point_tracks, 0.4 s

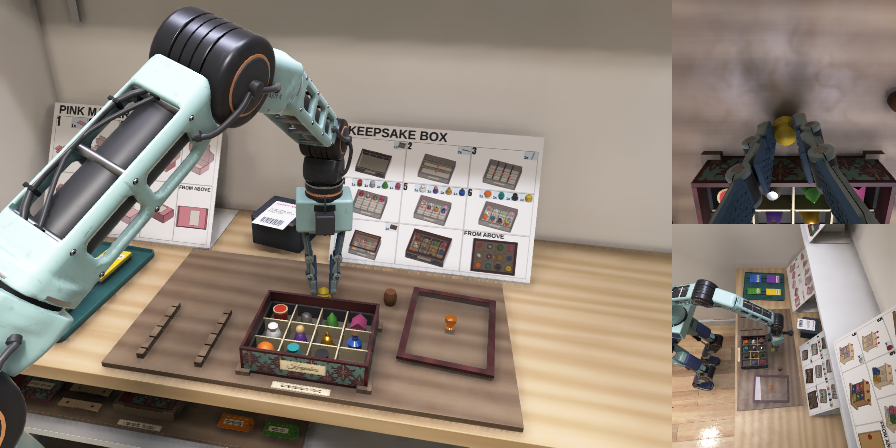R -24 107 978, -2 88 48, 100 -2 8, 22. Base. Camera 626, 2 -88 -48
0: (322.6, 224.3, 0.920)
1: (311.0, 281.3, 0.977)
2: (333.4, 280.6, 0.980)
base: (0.000, 0.000, 0.000)

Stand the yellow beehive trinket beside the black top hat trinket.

0: (328.1, 205.2, 0.866)
1: (317.2, 267.5, 0.920)
2: (337.2, 265.4, 0.927)
